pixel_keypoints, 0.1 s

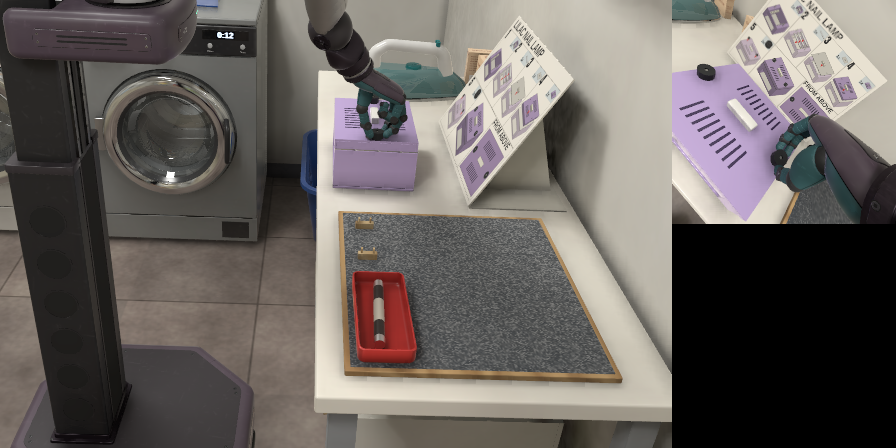R 81 -178 1433, -6 85 52, 95 -12 30, 18, tips 11 29 124, 23 63 124, 6 61 124, -10 43 56, -22 41 51. Base. Camera 685, 5 -86 -50

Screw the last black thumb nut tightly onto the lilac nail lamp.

R546269500535358505546362493t508517496i499496499m499495498r500501500l501499501 B500500500
